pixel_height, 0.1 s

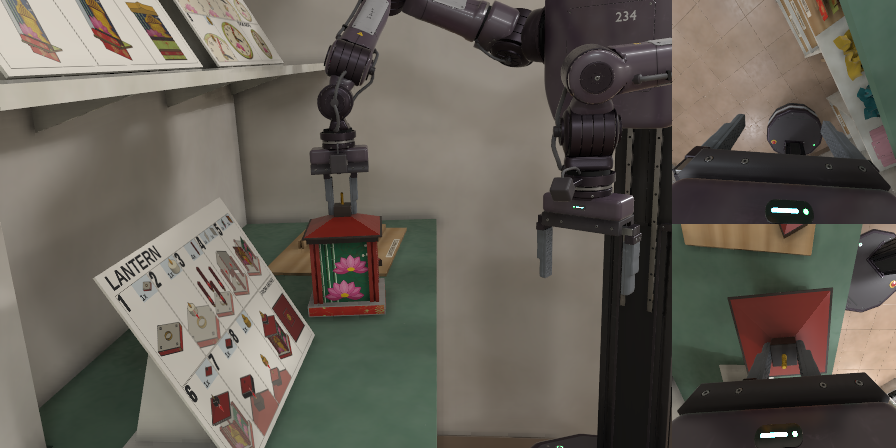R -5 279 1226, 0 100 0, 100 0 -6, 33. L 335 319 860, 0 100 0, -68 0 73, 110. Base. Camera 479, -2 25 97, 100 7 0

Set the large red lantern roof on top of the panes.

R342209194500500500467 L584275160500500500500 B500500500
